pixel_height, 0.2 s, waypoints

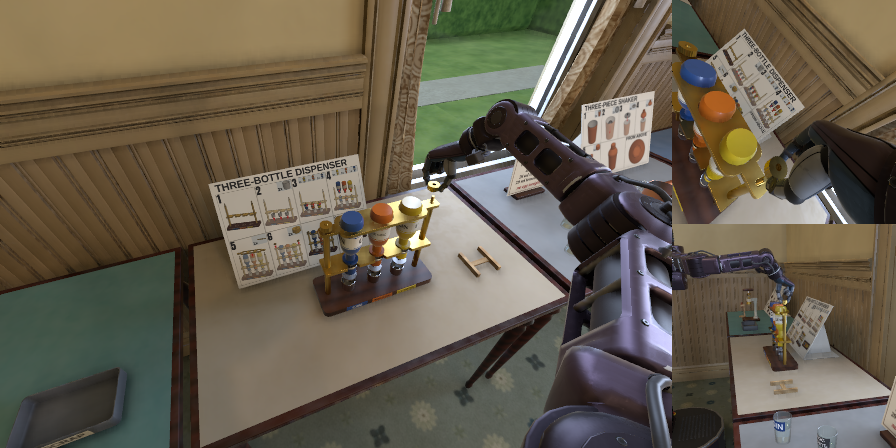R 226 397 558, -1 100 -1, -67 0 74, 12, tips 14 21 104, 13 55 105, 6 38 53, -9 36 47, -18 35 43. Base. Head -23 43. Camera 707, 0 68 73, 100 0 0

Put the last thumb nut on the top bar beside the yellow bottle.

R434188295500500500488t501509498i500490497m500499501r500500500l501499501 B500500500
